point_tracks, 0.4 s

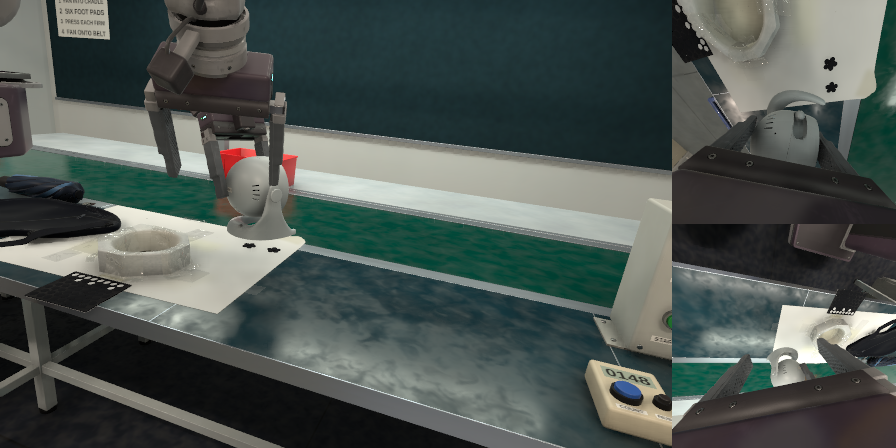R -138 -69 513, -13 64 75, -99 -7 -11, 110. L -164 -64 758, 20 98 0, 68 -14 72, 92. Camera 335, 9 -95 -30
0: (214.9, 79.6, 0.422)
1: (276.5, 172.1, 0.519)
2: (169.0, 162.7, 0.506)
10: (232.1, 123.3, 0.758)
11: (269.5, 185.4, 0.798)
12: (218.5, 190.2, 0.718)

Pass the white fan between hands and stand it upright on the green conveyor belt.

0: (214.8, 79.6, 0.422)
1: (276.5, 172.1, 0.519)
2: (168.9, 162.7, 0.505)
10: (231.7, 121.0, 0.809)
11: (264.6, 177.5, 0.865)
12: (233.7, 183.9, 0.776)
